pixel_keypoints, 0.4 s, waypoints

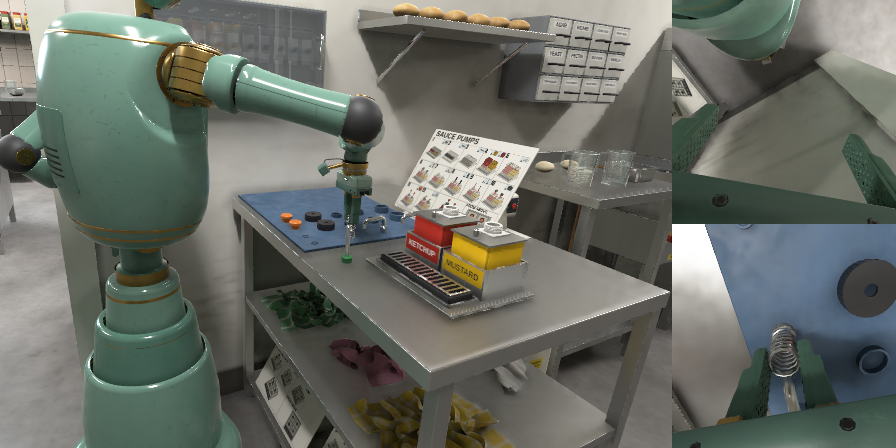R 41 -18 1220, -5 95 32, -48 -30 83, 24. L -623 95 1387, -6 94 33, -97 -13 22, 110. Base. Camera 1271, 5 -95 -32

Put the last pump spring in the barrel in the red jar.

R520406486520476490514471483 B500500500
